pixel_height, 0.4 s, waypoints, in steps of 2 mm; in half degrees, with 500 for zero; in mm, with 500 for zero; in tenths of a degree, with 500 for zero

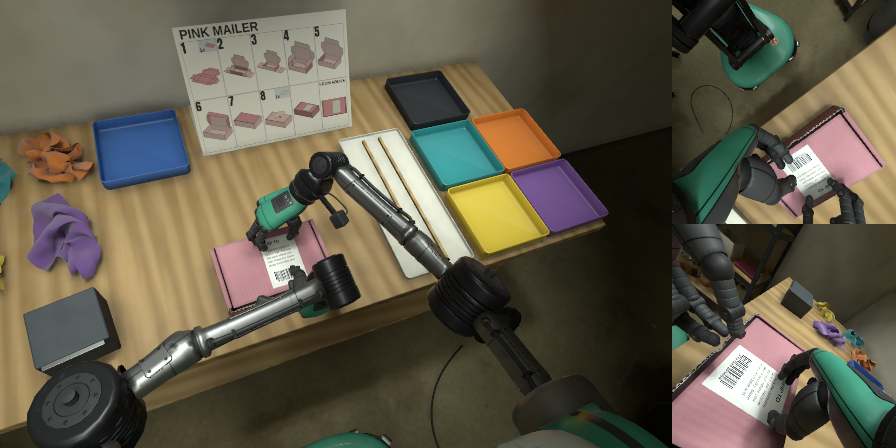R -26 777 434, 0 100 0, -92 0 -39, 44, tips 15 17 124, 24 76 125, 6 76 125, -10 40 66, -21 39 60. L 17 730 328, -32 56 77, -22 -83 51, 14, tips 15 -32 124, 23 -62 125, 6 -62 125, -10 -40 66, -21 -39 59. Base. Camera 1654, 11 84 53, 99 -13 0

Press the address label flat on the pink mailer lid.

R276239437500500499501t500500500i500500500m500503501r500500500l500500500 L295278463500500500499t500500500i500500500m500500500r500500500l500499499
